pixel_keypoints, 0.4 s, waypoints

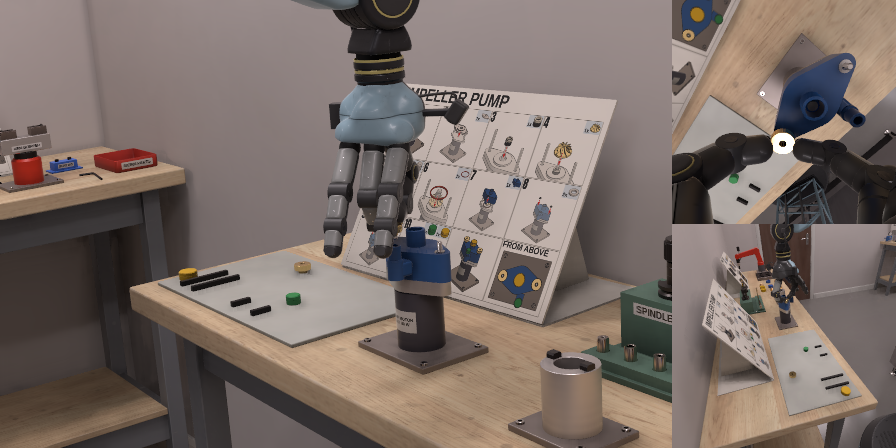R 66 2 1359, 8 97 24, -35 25 -90, 18, tips 0 -23 157, 30 118 163, 0 18 159, -30 115 164. Base. Camera 1334, -8 -97 -24

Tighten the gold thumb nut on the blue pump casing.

R546357500560499492545504509t500503499i500496502m500496499r500499501 B500500500
